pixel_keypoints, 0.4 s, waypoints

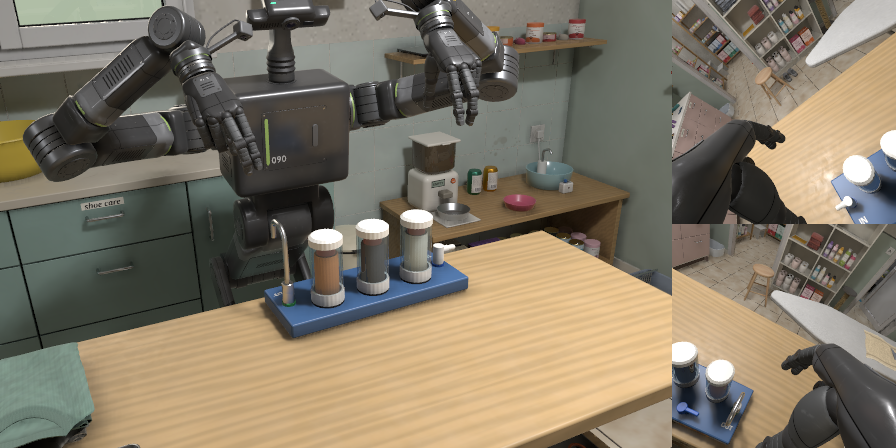R -152 -111 1003, 24 85 46, 41 34 -85, 91, tips 15 -4 125, 24 100 126, 6 103 125, -10 40 66, -21 39 59. L 191 -197 1088, 3 92 39, -41 -34 85, 96, tips 15 12 123, 24 -105 124, 6 -106 125, -10 -40 66, -21 -39 60. Camera 576, -3 -92 -39

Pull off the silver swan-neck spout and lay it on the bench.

R348362484386436489403465495t500502500i500495500m500492500r500500500l501500500 L599265497580358498616380497t500500500i499500500m500500500r500499500l500500500
